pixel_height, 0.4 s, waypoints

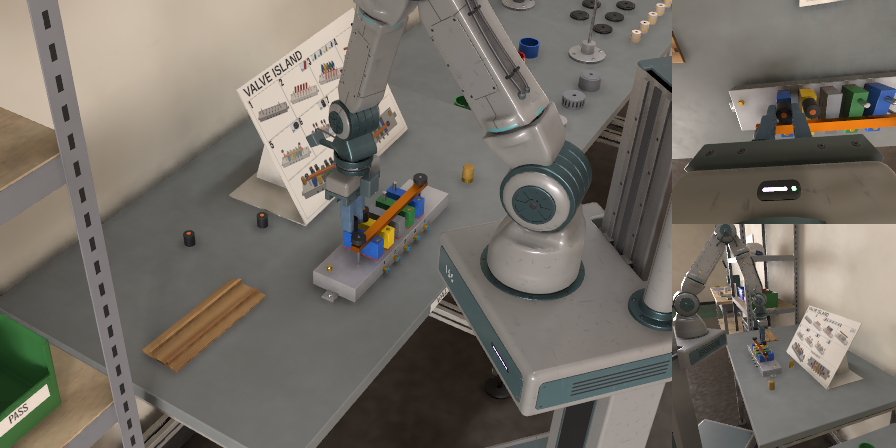R 31 1054 1361, 0 100 0, 55 0 83, 21. Base. Camera 1148, 0 62 79, 100 0 0

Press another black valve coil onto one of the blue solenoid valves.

R351224084500499500480 B500500500
